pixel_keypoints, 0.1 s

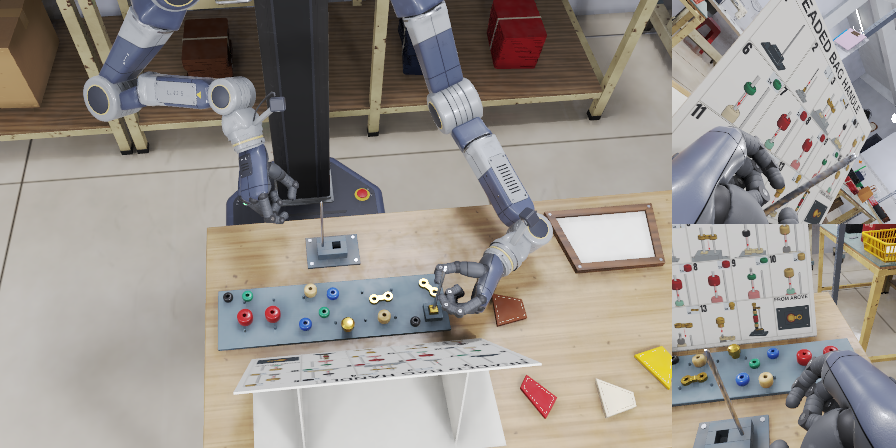R -84 -28 1211, 62 58 54, -29 80 -53, 17, tips 17 24 106, 17 70 108, 6 43 75, -10 40 66, -21 39 60. L 170 115 1114, -99 5 -9, -9 -83 55, 9, tips 18 -30 106, 18 -64 108, 6 -43 75, -10 -40 66, -21 -39 60. Base. Camera 1101, 0 -55 -83

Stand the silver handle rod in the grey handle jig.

R411418500459463501452490499t500500500i500501500m500500500r500500500l500500499 L662591501595588500597605503t500496500i501505500m500500500r499500500l500500500 B500500500
